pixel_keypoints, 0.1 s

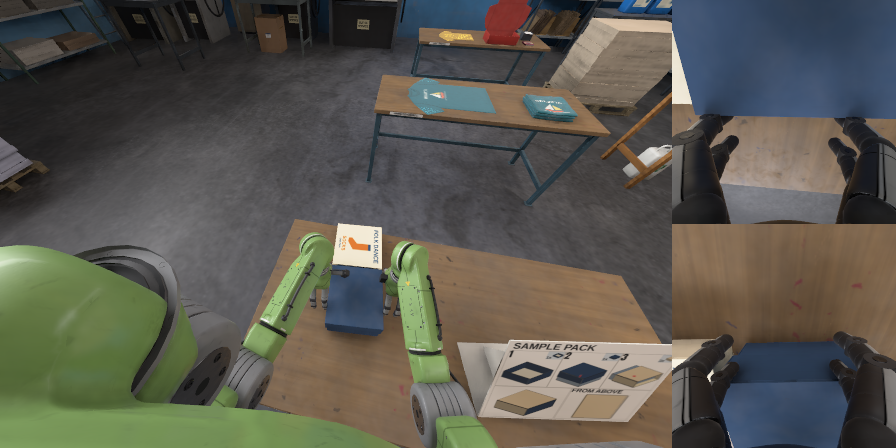R 183 241 770, -2 61 79, -11 79 -61, 112, tips 18 -64 147, 18 64 147, -18 64 147, -18 -64 146. L -47 222 783, 2 61 79, -11 79 -61, 112, tips 19 64 147, 18 -64 146, -18 -63 147, -18 64 147. Base. Camera 852, 0 -61 -79

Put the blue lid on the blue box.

R558583503550578499551630507t500500500i500500500m500500500r500500501 L484571503484624499490565506t502500500i500500500m500500500r500500500
